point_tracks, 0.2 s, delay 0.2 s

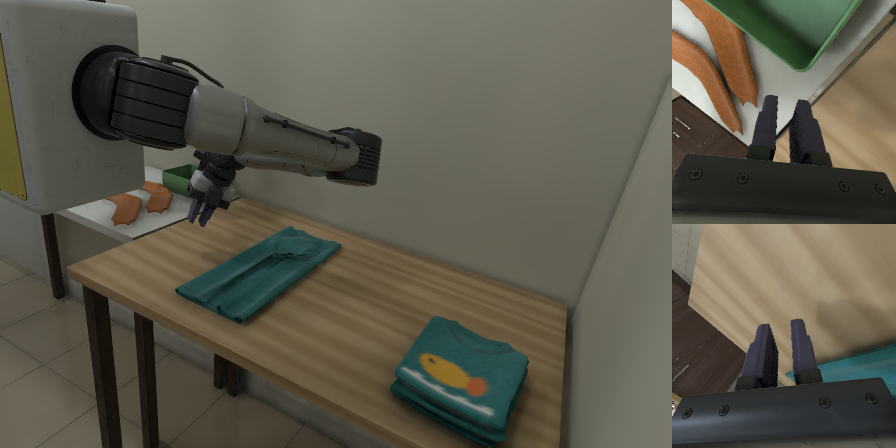R -330 -15 1050, -48 85 20, 78 32 54, 17. L -387 -138 1289, -53 76 39, 83 55 7, 16. Base. Camera 533, 12 -91 -40
0: (218.4, 172.6, 1.026)
1: (189.3, 214.1, 1.041)
2: (203.9, 219.1, 1.060)
10: (220.2, 141.8, 1.242)
11: (207.9, 179.0, 1.290)
12: (197.5, 172.3, 1.287)
base: (0.000, 0.000, 0.000)

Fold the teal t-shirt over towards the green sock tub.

0: (220.0, 173.1, 1.024)
1: (191.0, 214.7, 1.039)
2: (205.6, 219.6, 1.058)
10: (221.5, 142.3, 1.240)
11: (209.2, 179.6, 1.288)
12: (198.8, 172.9, 1.286)
base: (0.001, -0.095, 0.000)
